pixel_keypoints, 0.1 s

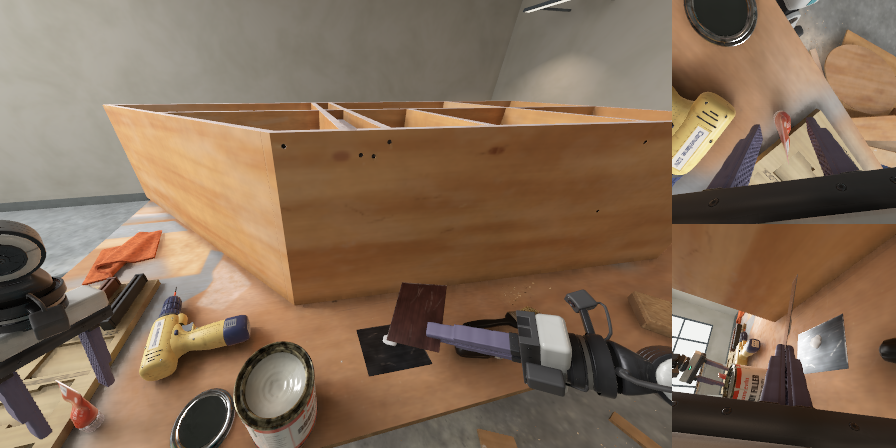R 177 193 401, -79 9 61, 46 75 48, 0. L -403 272 347, -7 94 35, -30 31 -90, 63. Base. Head 0 32. Camera 1393, 0 -85 -52

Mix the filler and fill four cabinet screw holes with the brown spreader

R669645497583618497586622496 L191649435160811390273693490 B500500500
